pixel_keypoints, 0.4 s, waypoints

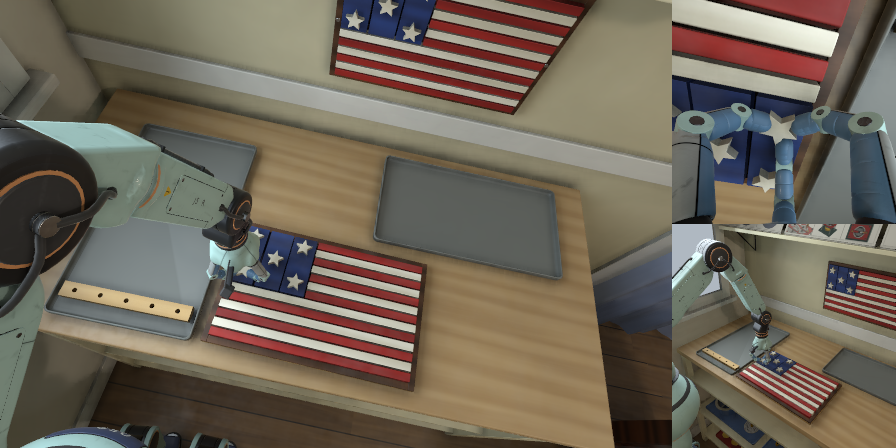R -197 96 812, -8 49 87, -86 -47 19, 19, tips 0 -21 133, 14 8 131, -13 8 132. Base. Camera 1647, 10 -46 -88

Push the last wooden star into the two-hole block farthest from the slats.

R398527496415574495397557497t500495500i505502500m496502500 B500500500
